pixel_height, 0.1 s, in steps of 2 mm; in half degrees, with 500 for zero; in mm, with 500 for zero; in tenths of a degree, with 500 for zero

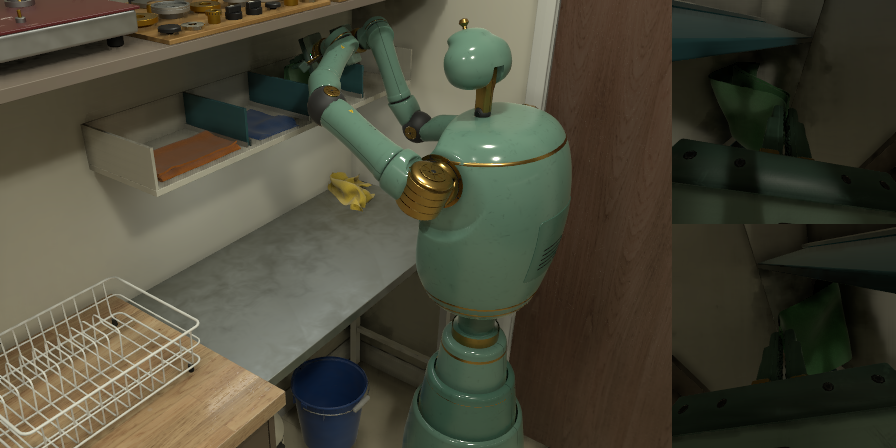R -54 512 1992, -80 40 44, 32 91 -24, 5. L -121 512 1907, -63 40 66, -32 -91 25, 5. Base. Camera 1919, 0 48 88, 100 1 0

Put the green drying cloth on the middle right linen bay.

R319057700498500498495 L295065700498500497501 B500500500
